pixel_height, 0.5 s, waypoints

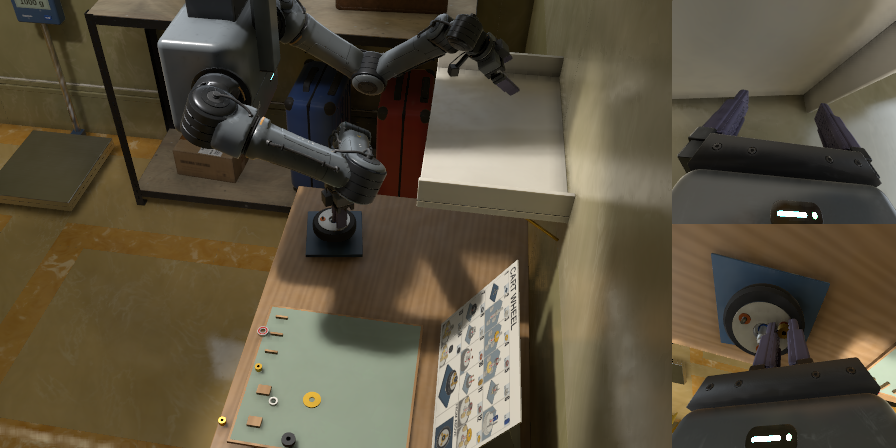R -12 1373 1461, 0 100 0, 38 0 -92, 16. L 425 996 1600, 65 71 27, -5 -31 95, 94. Base. Camera 1459, -1 69 73, 100 2 0

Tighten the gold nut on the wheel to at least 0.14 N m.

R339220086500620500484 L508073462 B500500500
